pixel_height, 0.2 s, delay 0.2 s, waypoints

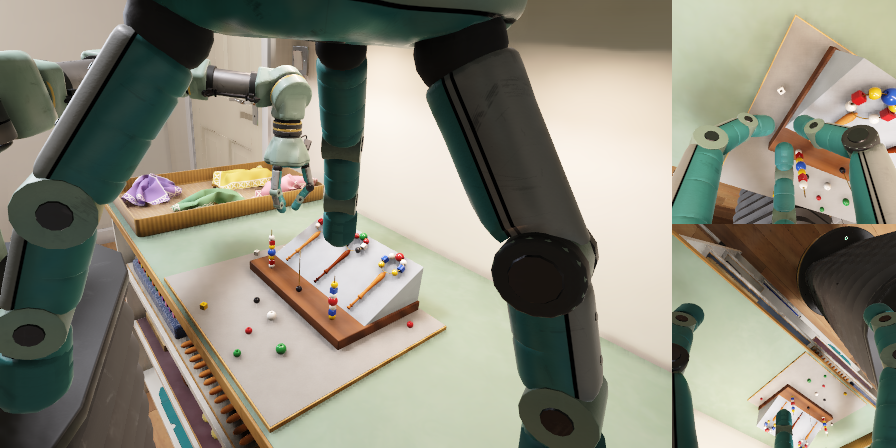R -4 88 116, 0 100 0, -79 0 62, 142, tips 0 -82 147, 71 41 147, -71 41 147. L -88 320 811, 1 100 -3, 99 0 12, 21, tips 0 18 147, 16 -9 146, -16 -9 147. Base. Camera 448, 3 41 91, 100 -7 0

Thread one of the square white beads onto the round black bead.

R310315360500501500500 L285228061501493500500i500500500m500500500 B500500500
